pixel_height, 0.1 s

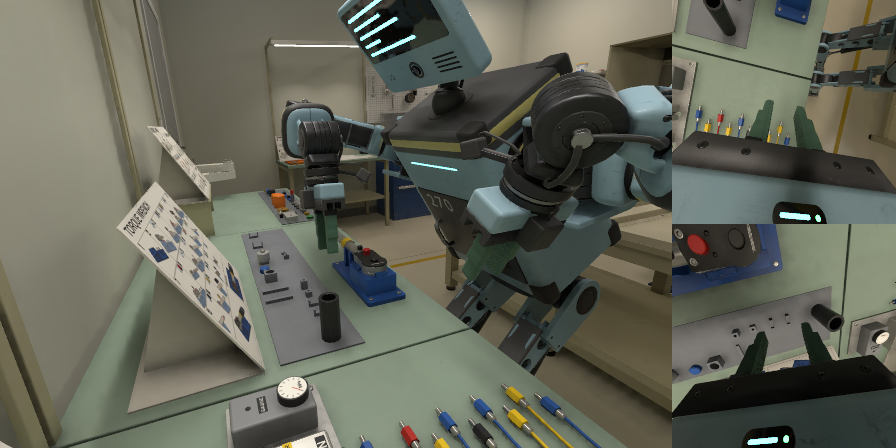R -30 234 642, 2 98 -19, 36 -18 -92, 48. L 186 194 419, -16 89 44, 94 0 34, 30. Base. Camera 368, -2 28 96, 100 6 0

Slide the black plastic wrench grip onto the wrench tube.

R326248133502487509500 L483266174 B500500500
